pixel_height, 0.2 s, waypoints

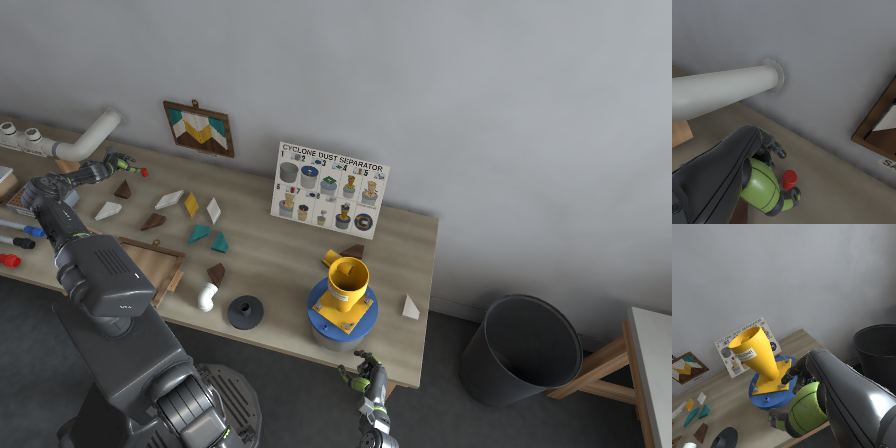R 113 1011 340, -60 47 65, 73 -1 68, 24, tips 15 20 125, 15 74 126, 6 43 74, -10 40 66, -21 39 60. L -720 1234 1187, 57 70 43, 59 0 -80, 28, tips 15 -17 124, 15 -77 126, 7 -43 74, -10 -40 66, -22 -39 60. Base. Camera 1314, 6 80 60, 100 -7 0

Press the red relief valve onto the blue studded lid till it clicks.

R350361303500500500499t500500500i500500500m500500500r500500500l500500500 L134164081t500499500i500501500m500500500r500500500l500500501 B500500500
